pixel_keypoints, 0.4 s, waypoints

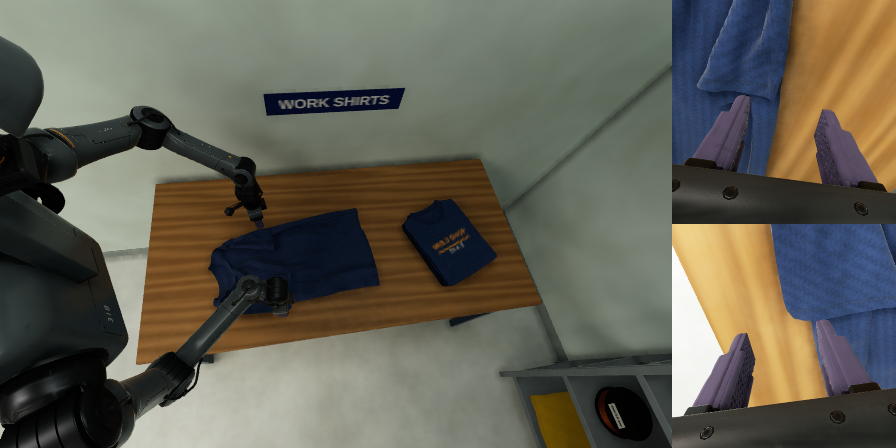R -190 291 1133, -5 44 90, -12 -89 43, 55. L -313 -23 1272, -4 44 90, -32 -86 40, 57. Base. Camera 1271, 8 -44 -89

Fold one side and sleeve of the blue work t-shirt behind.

R443608512447635511446604511 L418471512422479513426506509 B500500500
